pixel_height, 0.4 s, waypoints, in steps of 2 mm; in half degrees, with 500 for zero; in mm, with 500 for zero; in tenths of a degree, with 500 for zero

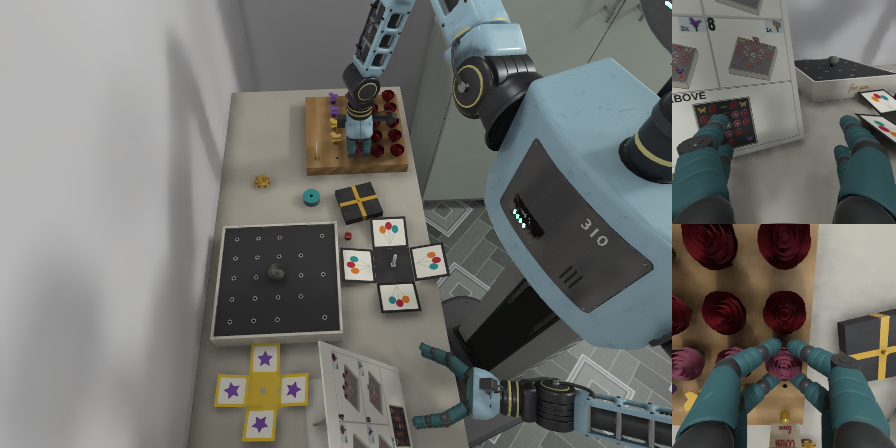R 51 824 740, 0 100 0, 5 0 -100, 5, tips 20 -10 131, 19 11 129, -19 11 130, -19 -10 129. L 162 826 154, -95 26 19, 20 0 98, 112, tips 19 66 131, 19 -66 131, -19 -66 131, -19 66 131. Base. Camera 1642, 0 85 53, 100 1 0

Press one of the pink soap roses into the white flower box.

R356148412500500500496t499509497i500493497m500488495r500506497 L423385408500500500500t500500500i500500500m500500500 B500500500
